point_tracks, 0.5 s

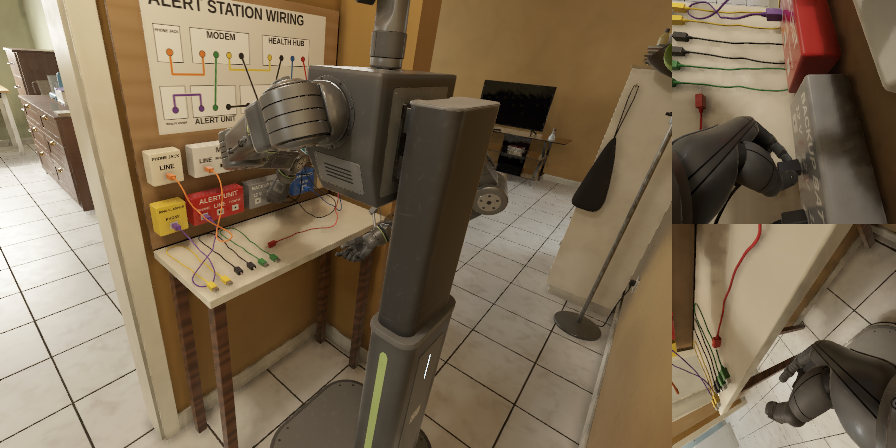R 16 82 1087, -78 16 -61, -40 63 67, 16, tips 13 19 104, 13 60 105, 6 36 62, -8 34 55, -18 33 50. L -225 -95 1239, -24 22 94, 40 -86 31, 3, tips 11 -28 104, 14 -50 106, 6 -38 53, -8 -36 47, -18 -35 42. Base. Camera 1386, 7 -90 -44
0: (367.7, 241.9, 1.160)
1: (342.4, 245.9, 1.075)
2: (337.7, 252.6, 1.099)
3: (0.013, 0.019, 0.104)
4: (0.013, 0.060, 0.105)
5: (0.006, 0.036, 0.062)
6: (-0.008, 0.034, 0.055)
7: (-0.018, 0.033, 0.050)
10: (274.2, 185.3, 1.126)
11: (273.1, 193.5, 1.243)
12: (270.1, 199.1, 1.236)
13: (0.011, -0.028, 0.104)
14: (0.014, -0.050, 0.106)
15: (0.006, -0.038, 0.053)
16: (-0.008, -0.036, 0.047)
17: (-0.018, -0.035, 0.042)
base: (0.000, 0.000, 0.000)

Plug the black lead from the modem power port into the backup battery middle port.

0: (367.3, 241.8, 1.161)
1: (342.0, 245.8, 1.076)
2: (337.2, 252.6, 1.100)
5: (0.006, 0.037, 0.061)
7: (-0.018, 0.033, 0.049)
10: (274.3, 185.6, 1.126)
11: (273.3, 193.4, 1.244)
12: (269.9, 199.6, 1.235)
13: (0.011, -0.026, 0.104)
14: (0.014, -0.052, 0.105)
16: (-0.008, -0.035, 0.047)
